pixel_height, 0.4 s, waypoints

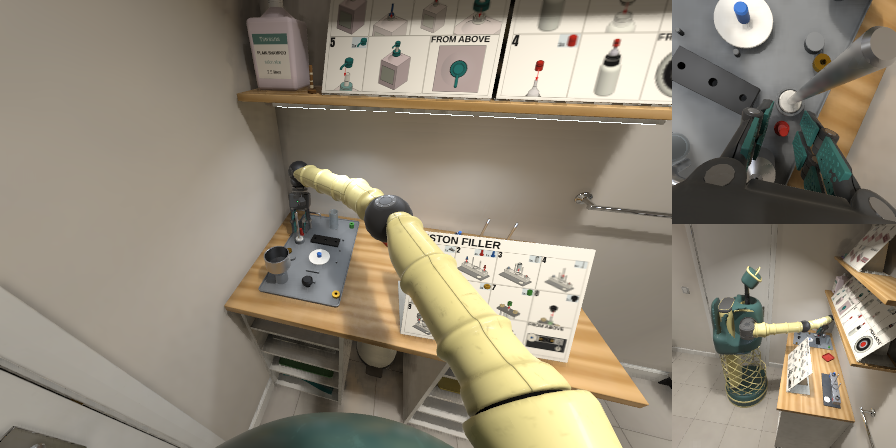R -150 592 751, -2 93 -36, -100 0 5, 38. Base. Camera 642, 0 61 79, 100 0 0

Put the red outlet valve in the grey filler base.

R300226050500500500481 B500500500
